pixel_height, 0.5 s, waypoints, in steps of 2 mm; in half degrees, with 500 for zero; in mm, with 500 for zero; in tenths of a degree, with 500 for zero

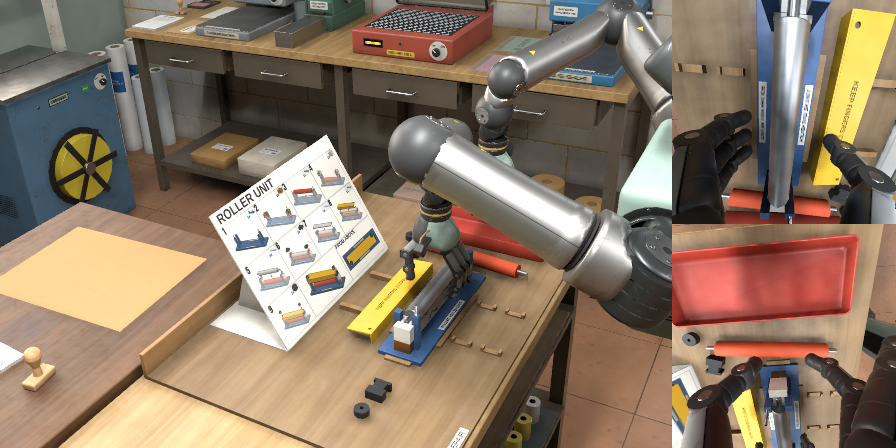R 290 834 1506, 0 100 0, 86 0 -51, 48, tips 0 -34 145, 23 103 129, 0 32 147, -23 101 131. L 151 873 1309, 0 100 0, -86 0 51, 82, tips 0 55 145, 23 -45 146, 0 -45 147, -23 -45 147. Base. Camera 1825, -3 49 87, 100 5 0

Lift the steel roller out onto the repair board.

R489211496500501500501t500500500i500500500m500500500r500501499 L434284470500500499471t500483500i500514500m500514500r500514500 B500500500
